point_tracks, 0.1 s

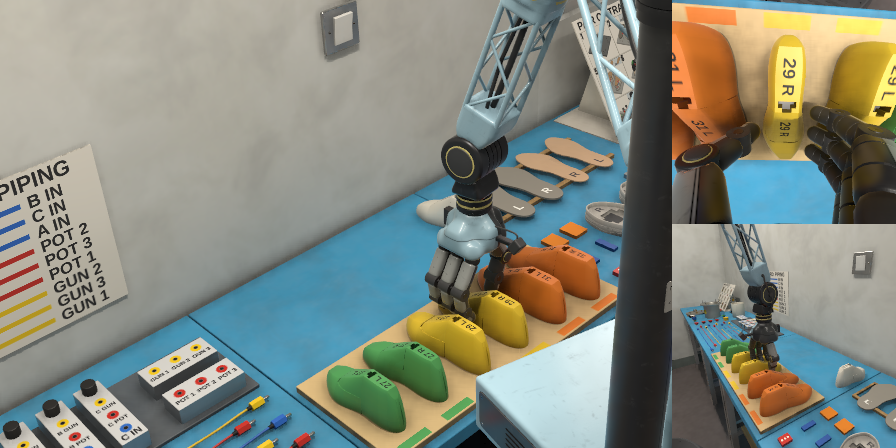R 241 123 1663, 7 86 51, -76 38 -53, 64, tips 0 -45 176, 30 42 178, 0 42 178, -30 42 178. Camera 1067, -9 -85 -53
0: (473.0, 234.9, 1.601)
1: (488.7, 283.3, 1.685)
2: (456.1, 303.1, 1.641)
3: (0.000, -0.045, 0.176)
4: (0.030, 0.042, 0.178)
5: (0.000, 0.042, 0.178)
6: (-0.030, 0.042, 0.178)

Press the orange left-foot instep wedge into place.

0: (473.5, 230.6, 1.596)
1: (489.4, 279.3, 1.680)
2: (456.3, 299.2, 1.635)
4: (0.030, 0.043, 0.178)
5: (0.000, 0.043, 0.178)
6: (-0.030, 0.043, 0.178)
